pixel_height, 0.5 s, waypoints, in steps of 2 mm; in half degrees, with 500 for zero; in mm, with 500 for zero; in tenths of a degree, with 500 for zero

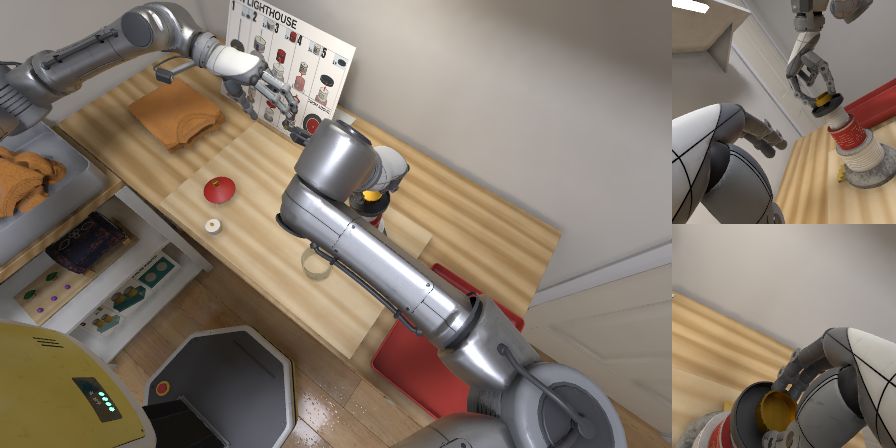R 81 495 313, -1 100 2, 78 0 63, 37, tips 14 24 134, 27 77 135, 7 77 135, -11 47 60. L -128 491 502, 44 88 -16, -83 47 30, 99, tips 9 7 133, 26 -109 135, 7 -109 135, -11 -43 71. Base. Camera 1537, 3 90 44, 100 -3 0

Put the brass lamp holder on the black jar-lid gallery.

R370190520498552499499t500499500i500501500m500501500r500499500 L269113523500500500499t500500500i500501500m500500500r500499500 B500500500
